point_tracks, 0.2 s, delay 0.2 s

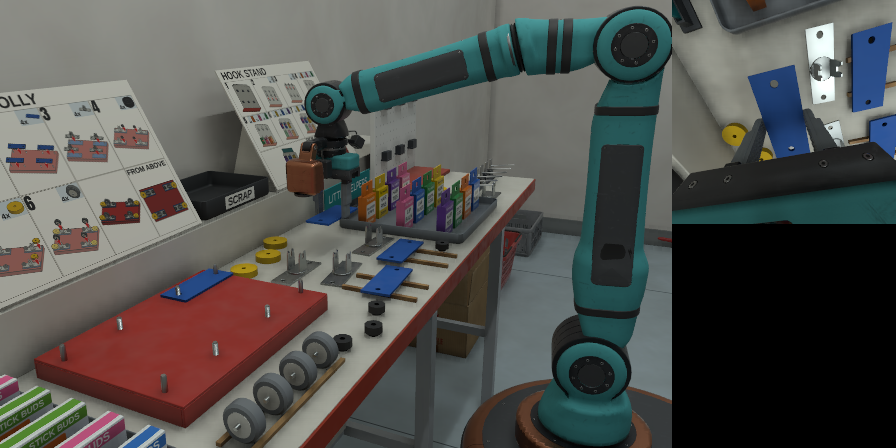R -8 -30 1310, 2 95 30, 88 13 -47, 53. Base. Camera 447, -2 -95 -30
0: (329.8, 152.6, 1.274)
1: (316.4, 206.8, 1.327)
2: (346.5, 210.8, 1.293)
base: (0.000, 0.000, 0.000)

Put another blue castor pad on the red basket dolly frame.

0: (314.0, 146.3, 1.226)
1: (303.2, 203.1, 1.276)
2: (329.0, 206.4, 1.248)
